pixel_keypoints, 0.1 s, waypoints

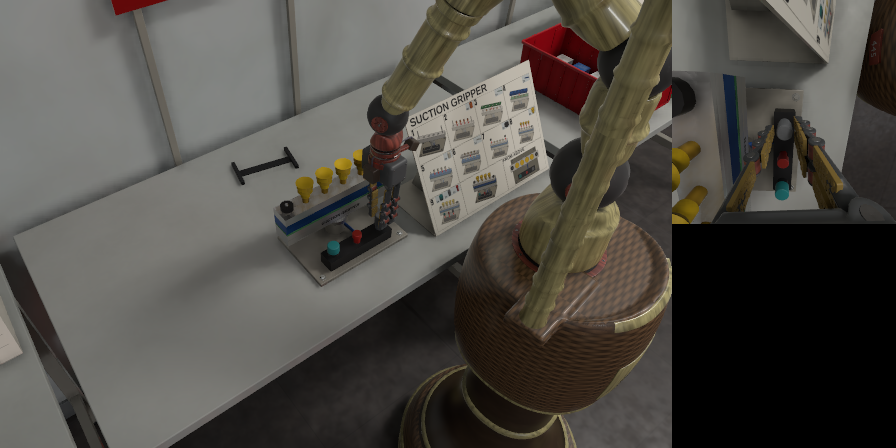R 102 -24 1306, 0 69 72, 65 55 -52, 32. Base. Camera 1018, -1 -69 -72

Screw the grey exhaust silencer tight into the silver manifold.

R546425500537476498549490503 B500499500
